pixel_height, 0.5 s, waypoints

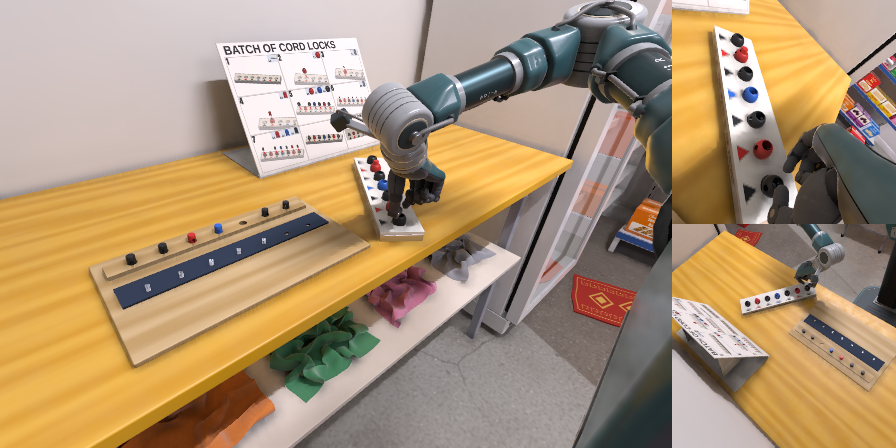R 134 327 561, 0 100 0, 59 0 81, 6, tips 18 31 107, 18 62 108, 7 43 74, -10 41 65, -21 39 59. Base. Camera 367, 2 53 84, 100 -4 0

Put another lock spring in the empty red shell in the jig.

R380200068500473500501i500500500m500500500r500499501l500500500 B500500500
